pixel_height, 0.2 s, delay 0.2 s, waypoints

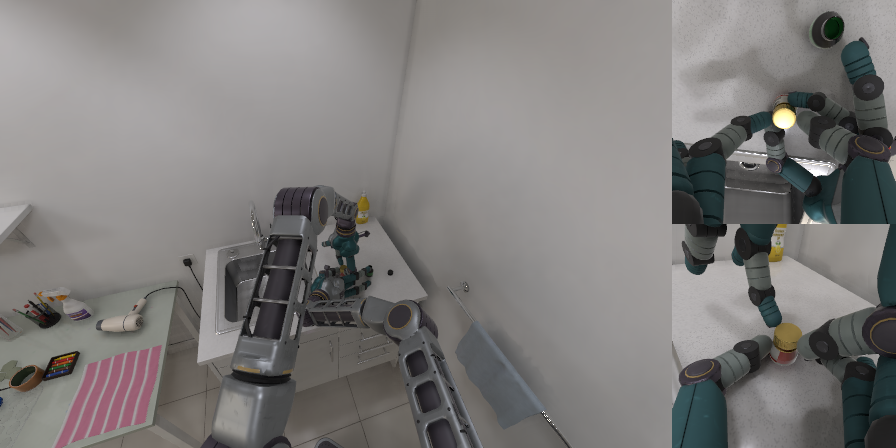R 34 1029 839, 40 34 85, 91 -17 -37, 33, tips 0 -32 231, 37 124 232, 0 30 233, -37 129 230. L 38 989 844, -1 100 3, 41 3 -91, 35, tips 0 34 231, 37 -162 208, 0 -30 233, -37 -161 210. Camera 1056, 0 65 76, 100 0 0

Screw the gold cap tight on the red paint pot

R342271025500500502486t500522492i500501500m500465486r500496502 L343265065500501500476t500487496i500506504m500522493r500503502
